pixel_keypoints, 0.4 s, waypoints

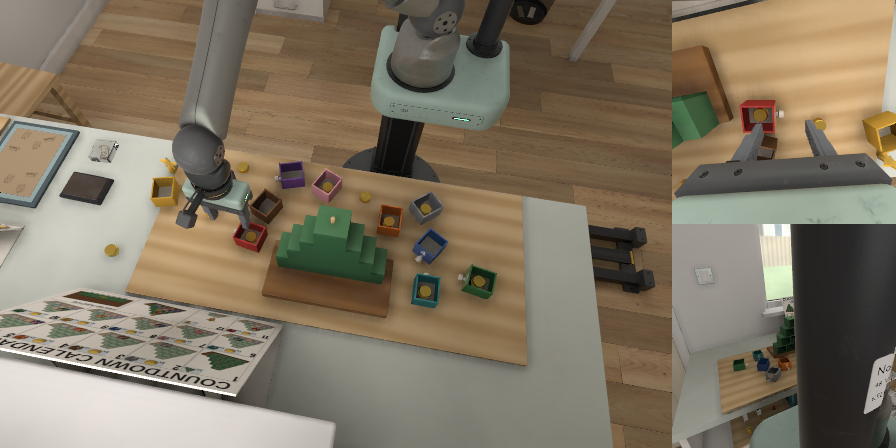R -216 -13 839, -2 46 89, -96 -24 11, 60. Base. Camera 819, 2 -46 -89

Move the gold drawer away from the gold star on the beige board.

R313392534355442538316445523 B500500500
